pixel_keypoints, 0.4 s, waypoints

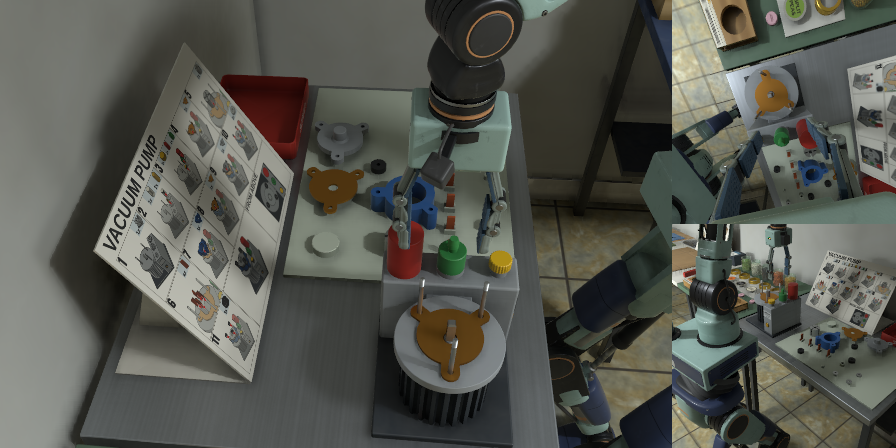R 125 10 838, 2 69 73, -99 -6 8, 77. Base. Camera 873, -2 -69 -73

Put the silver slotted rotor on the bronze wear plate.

R592309588619429580551423578 B500500500
